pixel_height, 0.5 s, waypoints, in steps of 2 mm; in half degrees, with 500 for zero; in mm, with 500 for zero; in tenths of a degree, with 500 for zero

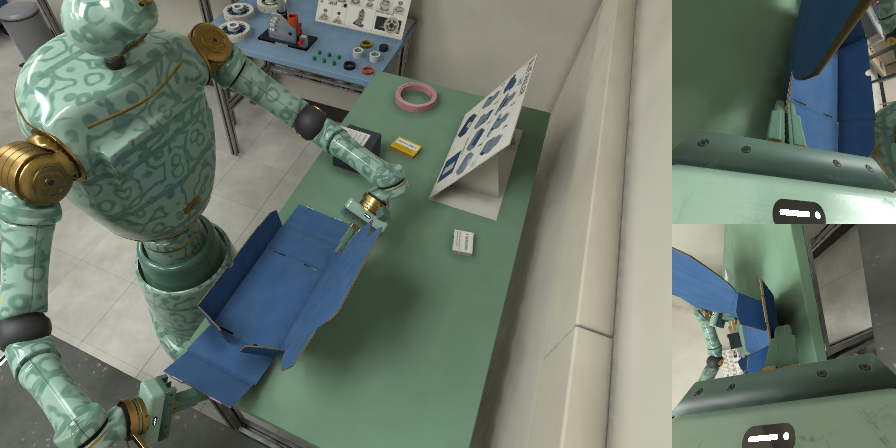R -265 882 280, 70 54 47, -25 80 -54, 0. L 8 895 633, -58 57 -58, -81 -44 38, 2. Base. Camera 1726, 0 78 62, 100 1 0

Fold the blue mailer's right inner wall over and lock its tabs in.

R204378437490501503500 L340249415500500500498 B500500500
